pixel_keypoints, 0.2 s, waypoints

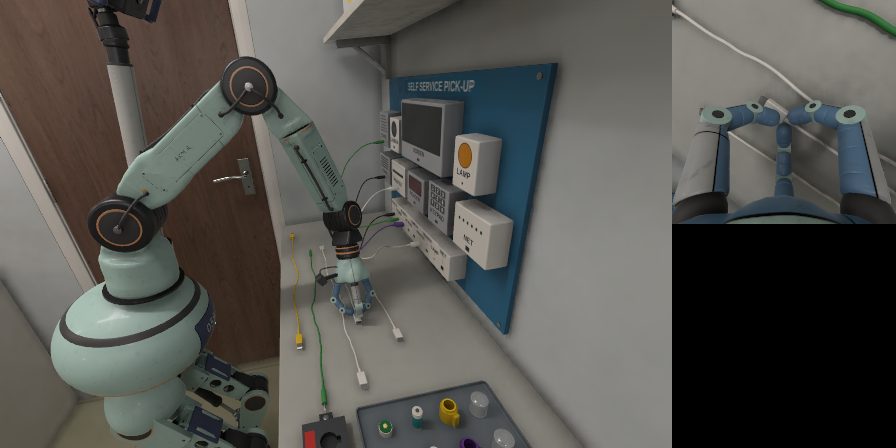R 53 229 776, 15 99 6, -10 -5 99, 11, tips 0 -14 131, 13 6 132, -11 6 133. Base. Camera 539, -9 -90 -42

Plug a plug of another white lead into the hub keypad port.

R513567502521638507519634497t500504501i500501500m501499500 B500500500
